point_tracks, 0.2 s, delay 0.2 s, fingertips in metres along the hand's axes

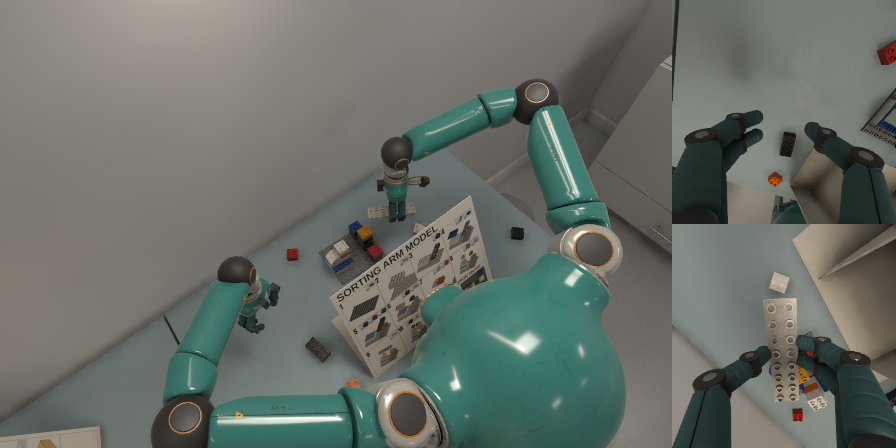R 159 -41 1148, 9 51 86, 8 85 -51, 25, tips 0 -22 145, 12 20 146, -12 21 146. L -173 217 1032, 9 50 86, 55 -74 38, 46, tips 0 32 146, 12 -31 147, -12 -31 147. Base. Camera 1932, -9 -51 -86
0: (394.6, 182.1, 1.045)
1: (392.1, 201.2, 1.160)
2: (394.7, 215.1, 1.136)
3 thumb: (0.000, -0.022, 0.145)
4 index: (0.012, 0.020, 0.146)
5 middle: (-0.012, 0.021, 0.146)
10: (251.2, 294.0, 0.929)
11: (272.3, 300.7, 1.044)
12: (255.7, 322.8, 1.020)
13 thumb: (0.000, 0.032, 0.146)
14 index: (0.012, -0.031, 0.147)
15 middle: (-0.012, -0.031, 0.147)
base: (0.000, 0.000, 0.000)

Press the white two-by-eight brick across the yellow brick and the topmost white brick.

0: (366.5, 194.8, 1.034)
1: (365.4, 215.6, 1.145)
2: (370.0, 224.3, 1.129)
3 thumb: (0.000, 0.004, 0.133)
4 index: (0.012, -0.002, 0.138)
5 middle: (-0.012, 0.001, 0.138)
10: (251.1, 294.1, 0.929)
11: (272.2, 300.9, 1.044)
12: (255.7, 322.8, 1.020)
14 index: (0.012, -0.030, 0.147)
